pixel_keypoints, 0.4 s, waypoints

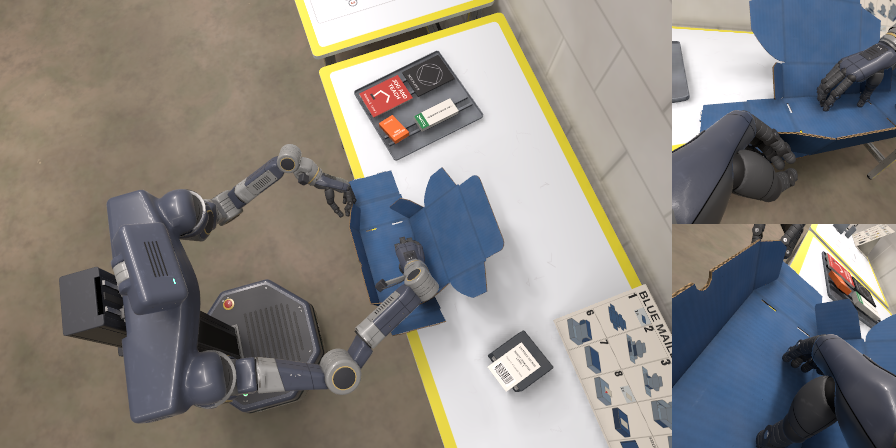R 204 118 1572, 11 32 94, -20 -92 34, 88, tips 14 -5 124, 21 98 125, 4 98 125, -13 99 122, -28 99 105. L 24 -36 1616, 24 87 43, -96 26 2, 5, tips 15 -37 124, 21 -56 126, 4 -57 125, -12 -57 122, -37 -58 109. Base. Camera 2353, -10 -33 -94

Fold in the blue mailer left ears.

R567541507571587504561532508t501500500m499503502r500500500l500500500 L523444483527500484538496483t500500500i499497500m500500500r500500500l498502500 B500500500
